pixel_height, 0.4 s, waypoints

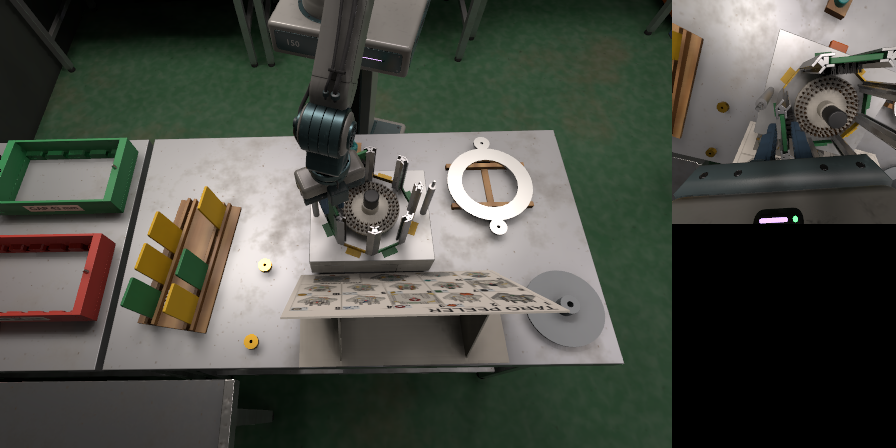R -25 674 363, 0 100 0, 92 0 39, 20. Base. Camera 848, -2 90 43, 100 3 0

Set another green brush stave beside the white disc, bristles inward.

R328195204500497500499 B500500500
